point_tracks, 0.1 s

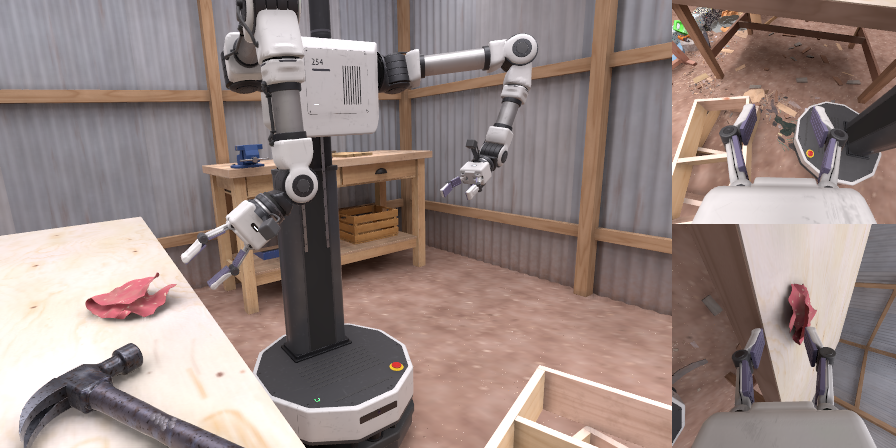R -225 75 682, -71 67 -22, -56 -72 -42, 52. L 342 -87 1145, -66 58 -47, -65 -13 75, 70. Camera 1035, -6 -97 -22
0: (255.1, 219.7, 0.708)
1: (216.5, 281.4, 0.697)
2: (186.8, 252.6, 0.667)
10: (476.4, 170.3, 1.202)
11: (442.0, 191.2, 1.179)
12: (469.7, 193.5, 1.112)

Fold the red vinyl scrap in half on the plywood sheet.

0: (254.7, 219.9, 0.707)
1: (211.5, 277.7, 0.692)
2: (189.5, 255.7, 0.670)
10: (476.3, 170.3, 1.202)
11: (442.0, 191.2, 1.179)
12: (469.7, 193.5, 1.112)
